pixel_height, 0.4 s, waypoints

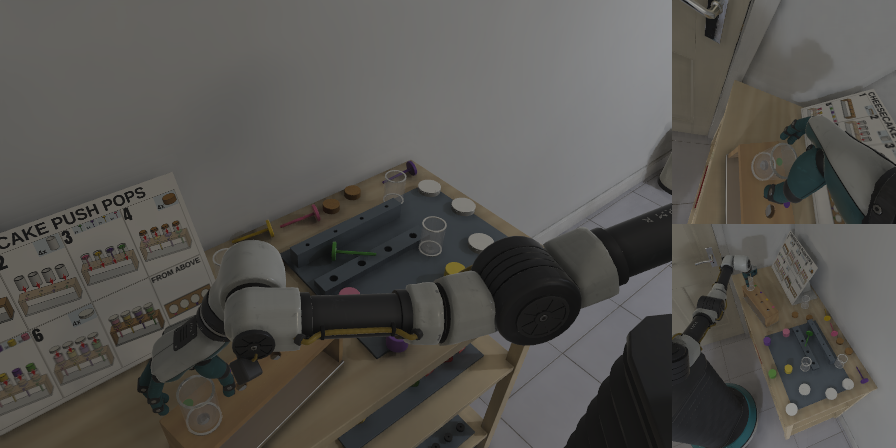R -188 634 384, 3 100 3, -98 3 -21, 73, tips 15 3 125, 24 90 126, 7 91 126, -10 41 64, -21 39 58. Base. Camera 803, 0 65 76, 100 -1 0

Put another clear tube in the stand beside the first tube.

R193392173500500500504t500498500i500502500m500502500r500500502l501500502
